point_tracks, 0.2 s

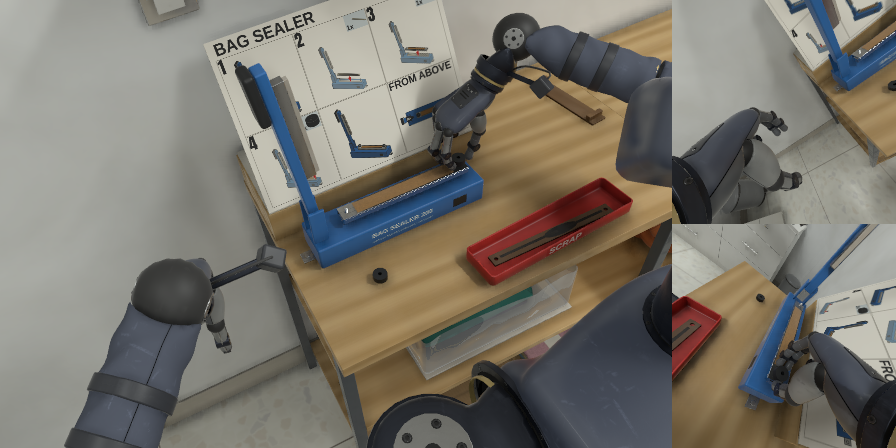R 220 -119 1039, 13 66 74, -92 36 -16, 23, tips 15 28 124, 24 66 125, 6 66 125, -10 40 66, -21 39 60. L -157 123 761, 13 66 74, 41 65 -64, 70, tips 15 -5 124, 24 -89 125, 7 -89 125, -10 -40 66, -21 -39 60. Base. Camera 810, -12 -66 -74
0: (460.3, 101.1, 0.950)
1: (468.9, 151.9, 1.042)
2: (447.5, 160.1, 1.035)
3: (0.015, 0.028, 0.124)
4: (0.024, 0.066, 0.125)
5: (0.006, 0.066, 0.125)
6: (-0.010, 0.040, 0.066)
7: (-0.021, 0.039, 0.060)
10: (185.7, 261.5, 0.672)
11: (224.4, 344.3, 0.732)
12: (205.7, 292.7, 0.790)
13: (0.015, -0.005, 0.124)
14: (0.024, -0.089, 0.125)
15: (0.007, -0.089, 0.125)
16: (-0.010, -0.040, 0.066)
17: (-0.021, -0.039, 0.060)
base: (0.000, 0.000, 0.000)

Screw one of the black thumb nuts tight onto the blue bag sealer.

0: (461.0, 101.0, 0.949)
1: (466.1, 155.0, 1.037)
2: (451.6, 156.5, 1.039)
3: (0.015, 0.032, 0.123)
4: (0.024, 0.064, 0.124)
5: (0.006, 0.064, 0.124)
6: (-0.010, 0.040, 0.063)
7: (-0.021, 0.039, 0.057)
10: (186.3, 261.2, 0.671)
11: (225.0, 344.2, 0.732)
12: (206.1, 292.4, 0.789)
14: (0.024, -0.088, 0.125)
17: (-0.021, -0.039, 0.059)
